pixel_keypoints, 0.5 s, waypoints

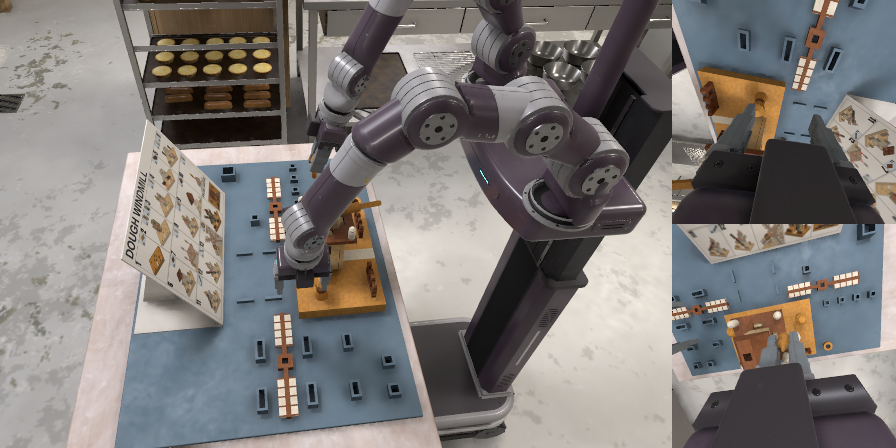R -42 -133 1092, -30 66 69, -13 -74 66, 17. L -69 121 1012, -8 53 84, -99 7 -14, 78. Base. Camera 1914, 5 -67 -74

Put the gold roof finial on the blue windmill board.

R445395644433456637433443631 L491412503463465508511459506 B500500500
